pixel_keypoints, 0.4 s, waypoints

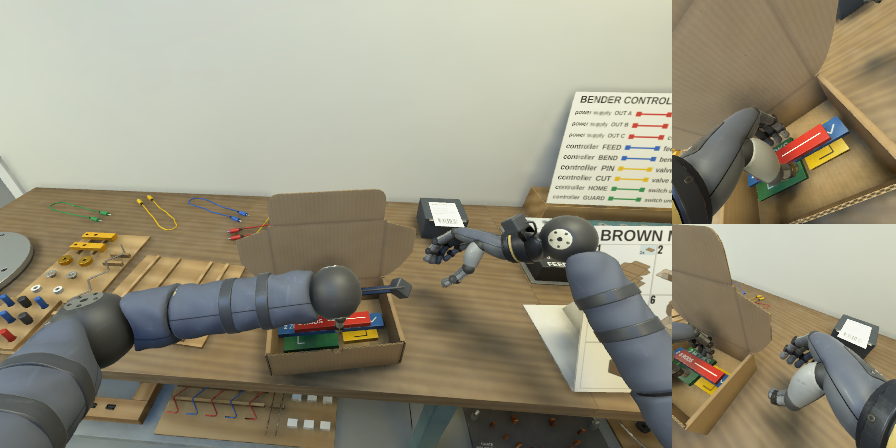R 209 92 621, -56 71 42, -26 -63 73, 50, tips 15 15 124, 21 80 125, 4 79 125, -12 79 121, -27 81 109. L 2 184 618, 0 79 61, 11 60 -79, 41, tips 15 -18 124, 21 -74 126, 4 -74 125, -13 -75 122, -28 -75 110. Base. Camera 1457, 0 -79 -61

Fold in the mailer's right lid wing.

R629482613589548584578520578t499500501i500499501m500499501r500500500l500500500 L495554422497647418494604436t500503500i500496500m500496500r500496500l500494500 B500500500
